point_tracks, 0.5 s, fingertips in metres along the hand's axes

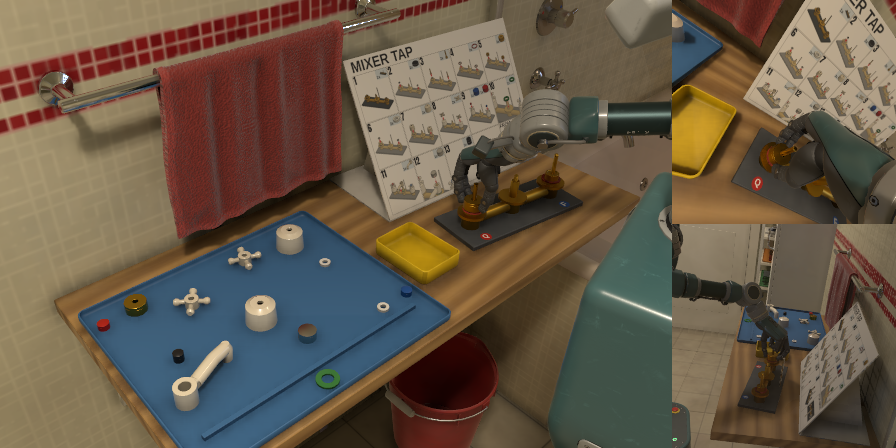R 244 -43 1167, -1 82 58, -52 -49 69, 28, tips 13 24 125, 24 67 126, 6 67 125, -10 42 56, -22 41 51. Base. Camera 698, 1 -82 -57
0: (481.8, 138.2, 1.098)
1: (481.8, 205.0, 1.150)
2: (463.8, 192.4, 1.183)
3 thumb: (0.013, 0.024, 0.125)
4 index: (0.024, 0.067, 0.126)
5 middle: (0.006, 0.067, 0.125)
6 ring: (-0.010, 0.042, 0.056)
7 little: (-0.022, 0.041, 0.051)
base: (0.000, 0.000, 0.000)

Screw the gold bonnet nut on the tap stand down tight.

0: (481.8, 138.1, 1.097)
1: (475.9, 203.7, 1.153)
2: (469.5, 193.8, 1.179)
3 thumb: (0.018, 0.037, 0.122)
4 index: (0.023, 0.057, 0.124)
5 middle: (0.006, 0.062, 0.124)
6 ring: (-0.010, 0.043, 0.055)
7 little: (-0.022, 0.042, 0.050)
